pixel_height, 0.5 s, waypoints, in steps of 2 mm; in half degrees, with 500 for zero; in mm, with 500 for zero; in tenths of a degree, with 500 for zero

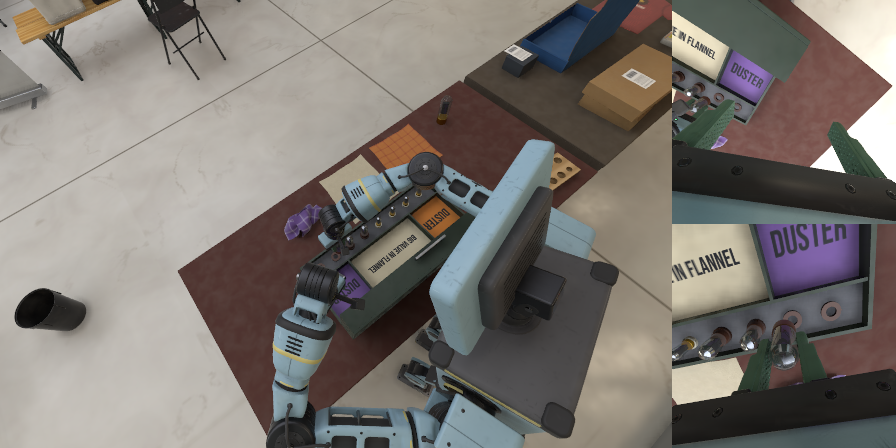R -87 1074 455, 1 100 0, -80 1 -60, 29. L -92 834 185, 0 100 0, -54 0 -84, 110. Base. Camera 2036, -8 89 45, 100 9 0

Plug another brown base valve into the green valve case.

R333249450500500500495 L328304601 B500500500
